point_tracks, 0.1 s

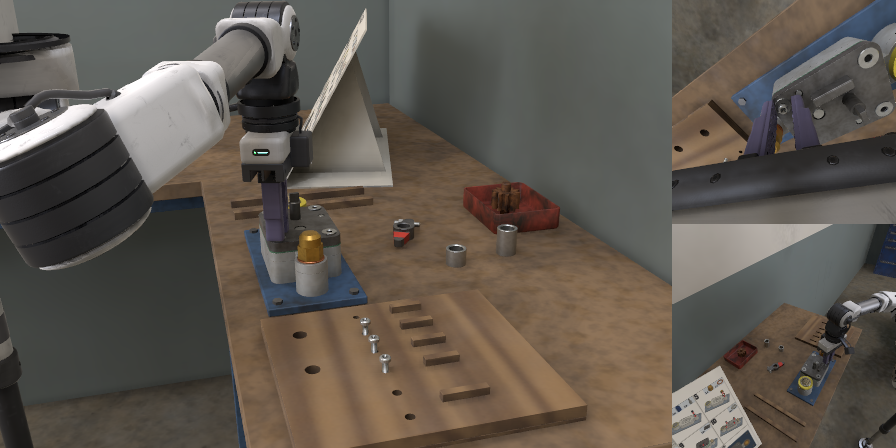R -70 3 844, 3 93 36, 11 -36 92, 18. Base. Camera 383, -3 -93 -36
0: (269.6, 126.4, 0.800)
1: (273.4, 231.2, 0.826)
2: (279.3, 219.6, 0.861)
base: (0.000, 0.000, 0.000)

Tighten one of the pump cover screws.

0: (269.7, 126.5, 0.800)
1: (281.0, 230.8, 0.827)
2: (272.2, 220.3, 0.860)
